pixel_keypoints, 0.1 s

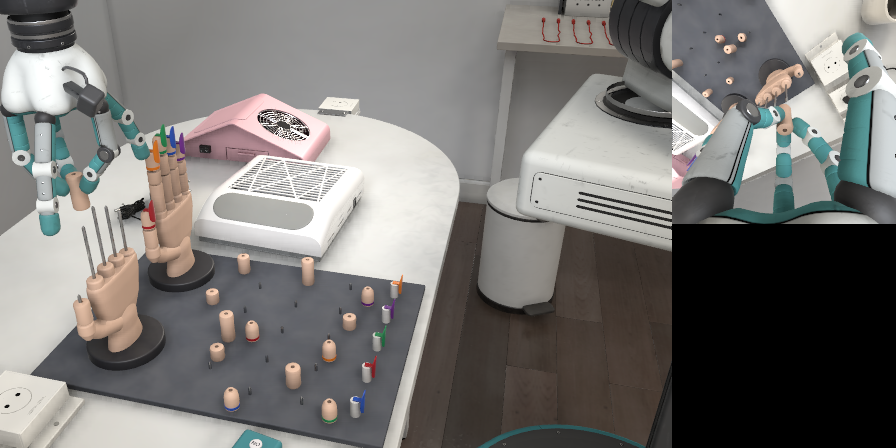R -283 -47 753, 1 87 50, -97 -12 23, 11, tips 0 -12 145, 89 -29 145, 9 12 146, -9 11 146, -89 -29 145. Camera 598, -1 -87 -50

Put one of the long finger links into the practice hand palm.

R218285505251445505230441504t500527480i501500500m482479480r517479481l500500500
